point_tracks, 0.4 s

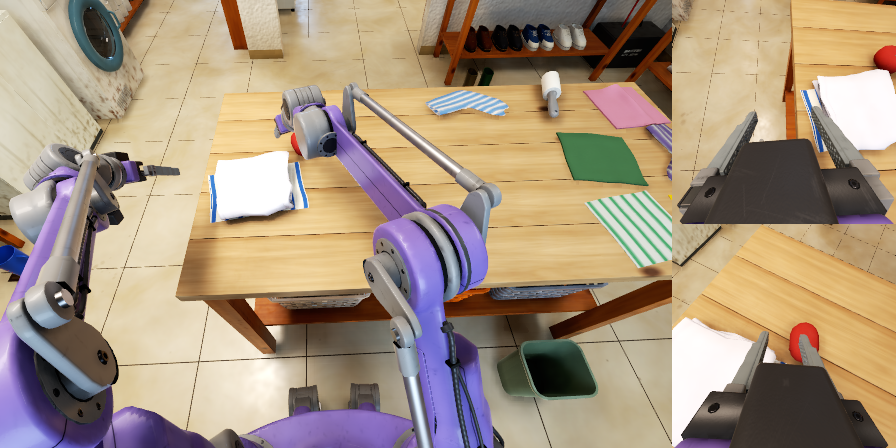R -133 -253 833, -29 -8 95, 90 -38 24, 45. L -420 -115 714, 4 -15 99, 99 -15 -6, 80. Camera 670, 0 -54 -84
0: (293.0, 119.5, 0.719)
1: (274.9, 133.9, 0.825)
2: (297.0, 126.7, 0.841)
10: (116.9, 173.3, 0.596)
11: (175.5, 170.3, 0.711)
12: (134.8, 177.4, 0.717)

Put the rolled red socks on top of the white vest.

0: (305.0, 114.5, 0.744)
1: (283.5, 136.7, 0.850)
2: (317.0, 127.3, 0.872)
10: (117.2, 173.1, 0.596)
11: (175.7, 170.2, 0.712)
12: (135.0, 177.3, 0.718)
